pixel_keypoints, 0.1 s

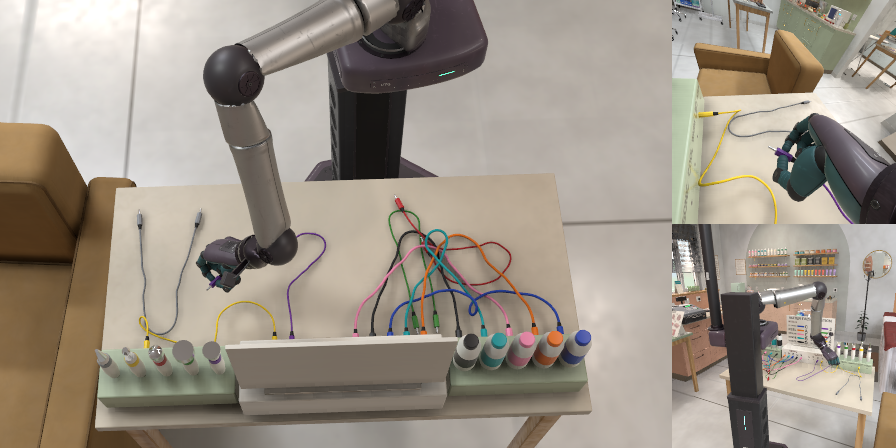R -247 121 1831, -19 65 73, -79 -54 28, 0, tips 19 35 106, 19 55 107, 7 45 63, -11 43 56, -22 42 51. Base. Camera 2581, -1 -44 -90

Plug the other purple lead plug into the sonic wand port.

R384552502387614500378609499t502520488i504482487m500500499r500500500l500500500 B500500500
